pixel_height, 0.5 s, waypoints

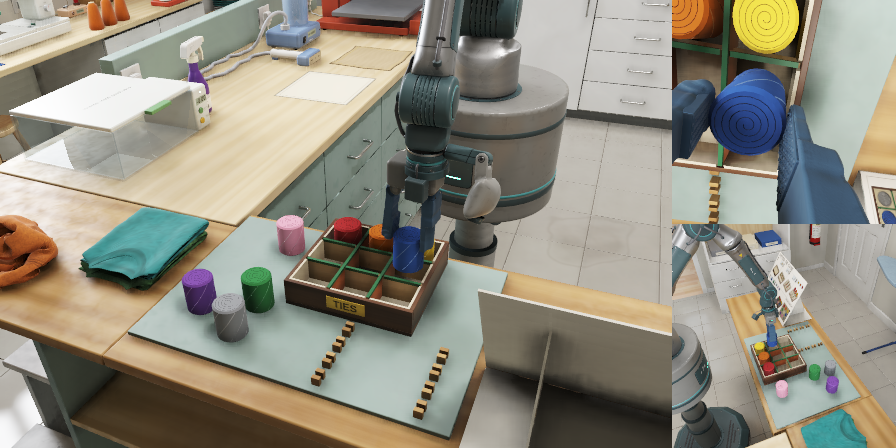R 124 576 849, 0 100 1, 85 0 -52, 51. Base. Camera 703, -2 53 85, 100 4 0

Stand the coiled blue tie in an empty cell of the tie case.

R421262082500500500493 B500500500
